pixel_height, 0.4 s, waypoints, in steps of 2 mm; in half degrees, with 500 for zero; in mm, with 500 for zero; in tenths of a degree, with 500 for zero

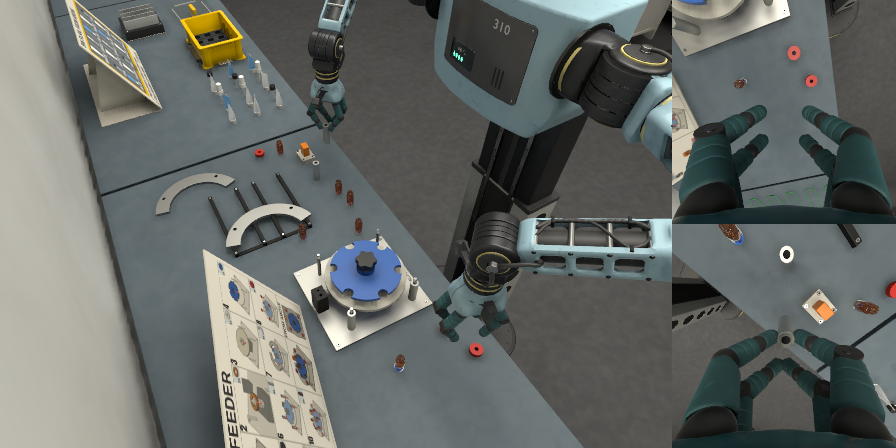R -35 779 1039, 0 100 0, -95 0 32, 13, tips 18 -13 131, 19 17 131, -19 4 131, -19 -7 131. L 209 721 392, 0 100 0, 99 0 17, 36, tips 18 26 131, 19 -26 131, -19 -26 131, -19 26 131. Base. Camera 1753, -1 76 65, 100 2 0

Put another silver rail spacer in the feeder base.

R341152502500500500487t500506498i500491497m500491495r500510496 L464323516500500500499i500500500m500500500r500500500 B500500500
